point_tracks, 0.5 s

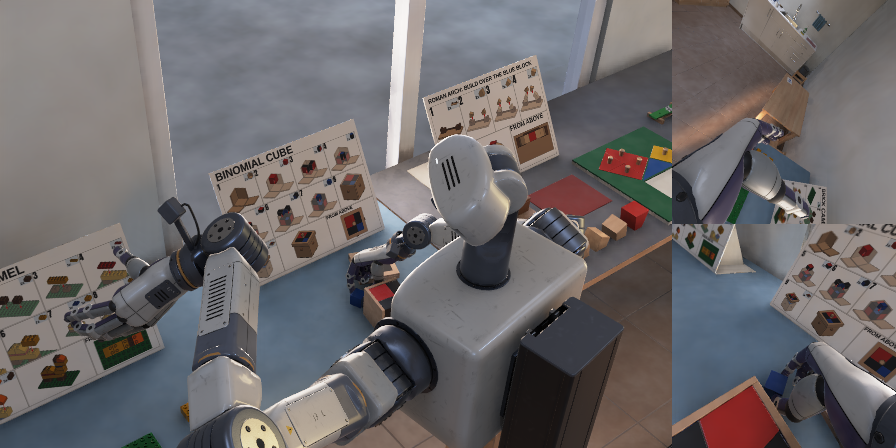R 60 163 2113, -19 91 37, -86 -34 39, 15, tips 15 26 124, 15 70 125, 6 43 74, -10 40 66, -22 39 59. L -339 87 1264, -77 -9 63, 44 -79 43, 96, tips 15 12 123, 21 -106 124, 4 -106 125, -13 -107 122, -28 -104 102. Base. Camera 2225, 1 -78 -63
0: (370.7, 245.9, 2.069)
1: (366.9, 294.0, 2.106)
2: (354.0, 288.6, 2.120)
3: (0.015, 0.026, 0.124)
4: (0.015, 0.070, 0.125)
5: (0.006, 0.043, 0.074)
6: (-0.010, 0.040, 0.066)
7: (-0.022, 0.039, 0.059)
10: (150.9, 296.0, 1.189)
11: (118.9, 251.6, 1.289)
12: (73.7, 318.4, 1.239)
13: (0.015, 0.012, 0.123)
14: (0.021, -0.106, 0.124)
15: (0.004, -0.106, 0.125)
16: (-0.013, -0.107, 0.122)
17: (-0.028, -0.104, 0.102)
base: (0.000, 0.000, 0.000)

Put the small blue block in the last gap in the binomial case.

0: (372.9, 239.1, 2.056)
1: (362.8, 285.5, 2.099)
2: (356.5, 281.5, 2.109)
3: (0.016, 0.043, 0.120)
4: (0.017, 0.053, 0.121)
5: (0.007, 0.043, 0.071)
6: (-0.010, 0.040, 0.063)
7: (-0.021, 0.039, 0.056)
